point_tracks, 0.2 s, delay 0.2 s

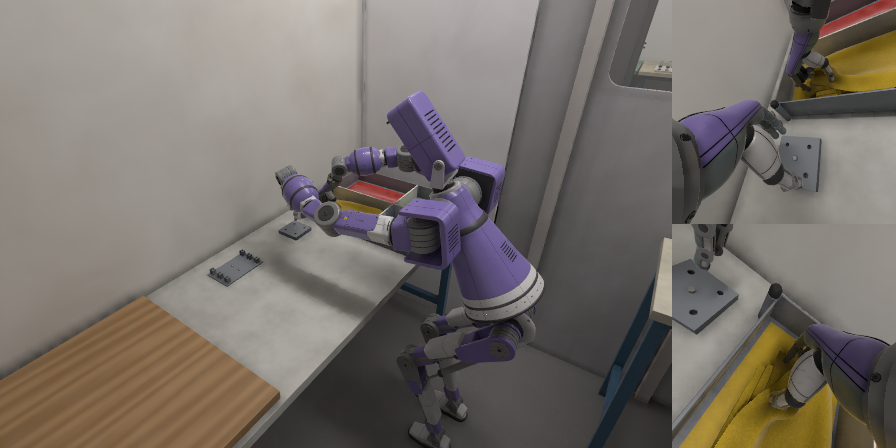R -29 -67 1879, 24 90 37, -77 -5 63, 33, tips 14 14 124, 15 80 125, 7 44 74, -10 41 66. L -162 -47 1720, 2 90 44, -2 44 -90, 70, tips 15 -4 125, 21 -89 125, 4 -89 125, -13 -90 122. Base. Camera 1760, -2 -85 -52
0: (322.0, 183.3, 1.835)
1: (333.2, 208.3, 1.862)
2: (324.2, 208.0, 1.896)
3: (0.014, 0.014, 0.124)
4: (0.015, 0.080, 0.125)
5: (0.007, 0.044, 0.074)
6: (-0.010, 0.041, 0.066)
10: (294.1, 184.3, 1.668)
11: (294.9, 216.1, 1.680)
12: (297.1, 207.2, 1.761)
13: (0.015, -0.004, 0.125)
14: (0.021, -0.089, 0.125)
15: (0.004, -0.089, 0.125)
16: (-0.013, -0.090, 0.122)
base: (0.000, 0.000, 0.000)

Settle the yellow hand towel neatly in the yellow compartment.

0: (323.2, 182.6, 1.840)
1: (333.2, 208.2, 1.862)
2: (325.2, 207.2, 1.900)
3: (0.015, 0.014, 0.124)
4: (0.015, 0.081, 0.125)
6: (-0.010, 0.040, 0.065)
